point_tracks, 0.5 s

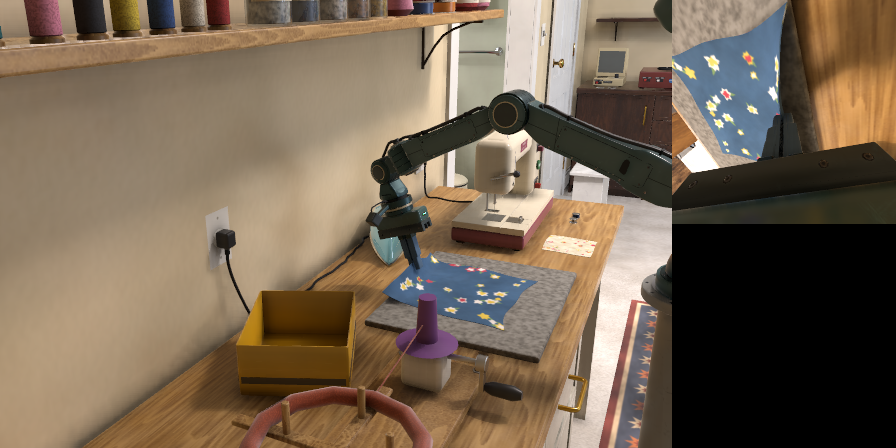R 176 88 1432, 31 94 15, -81 18 57, 2. Camera 608, -3 -95 -32
0: (398.8, 211.5, 1.414)
1: (419.0, 261.9, 1.425)
2: (410.3, 263.3, 1.438)

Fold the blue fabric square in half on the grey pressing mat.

0: (417.6, 199.7, 1.381)
1: (442.0, 250.0, 1.387)
2: (434.0, 252.2, 1.399)
